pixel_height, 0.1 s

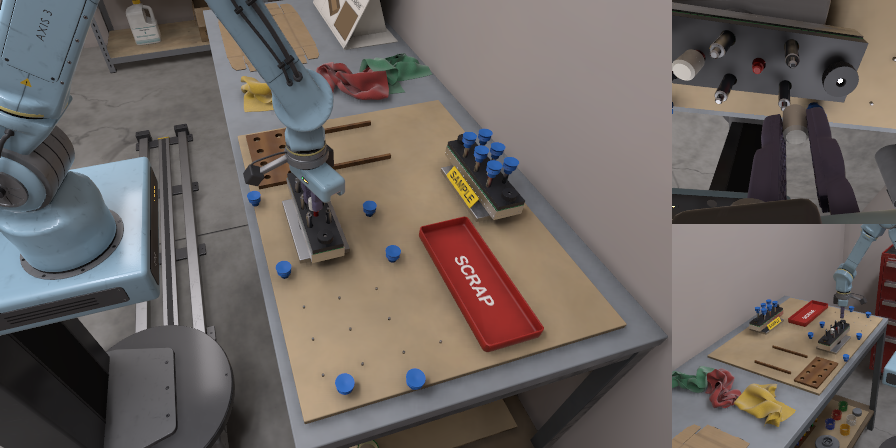R -55 538 571, 0 100 0, 59 0 -81, 15. Base. Camera 683, -1 73 69, 100 2 0

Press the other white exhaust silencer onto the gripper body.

R311190145500525500494 B500500500
